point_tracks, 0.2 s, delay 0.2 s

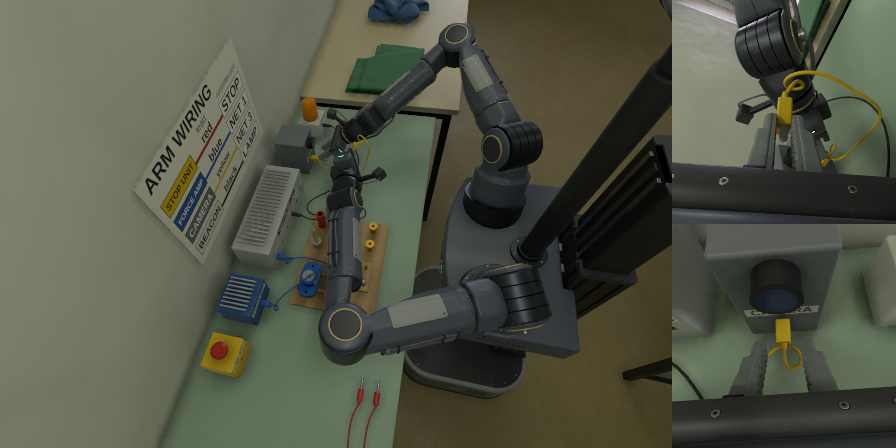R -41 -241 1221, -63 28 73, 21 -84 50, 31. L 41 -203 1015, 9 -70 71, 31 70 65, 13. Base. Camera 982, -8 -52 -85
0: (346.2, 134.8, 1.134)
1: (321.1, 156.7, 1.208)
2: (324.5, 145.4, 1.234)
10: (346.7, 176.3, 0.930)
11: (351.5, 154.9, 1.025)
12: (348.2, 145.2, 1.004)
base: (0.000, 0.000, 0.000)

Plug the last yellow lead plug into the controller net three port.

0: (356.9, 113.3, 1.084)
1: (331.4, 143.5, 1.141)
2: (331.2, 132.7, 1.172)
10: (346.8, 176.3, 0.930)
11: (350.9, 153.1, 1.021)
12: (348.8, 147.1, 1.008)
